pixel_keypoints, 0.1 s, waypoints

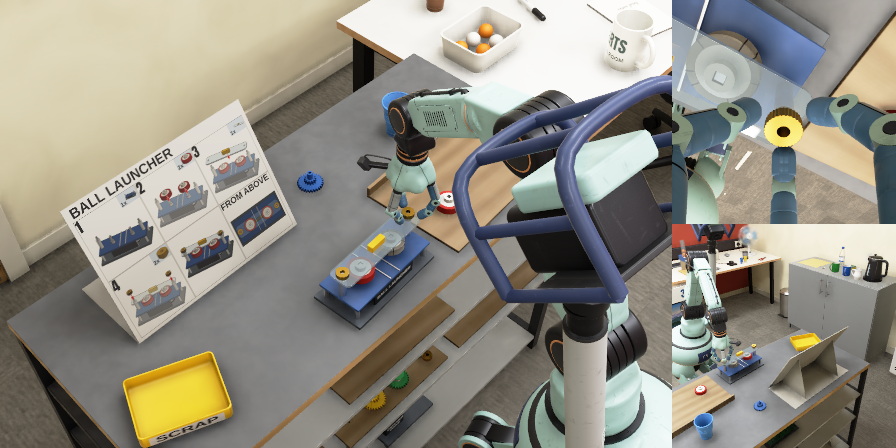R 144 -26 1696, 2 67 74, 66 -56 50, 35, tips 0 -26 146, 22 13 147, -22 13 147. Base. Camera 1367, -2 -67 -75

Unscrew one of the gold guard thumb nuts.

R574414500559481507582478493t500505500i495497500m505497500 B500500500
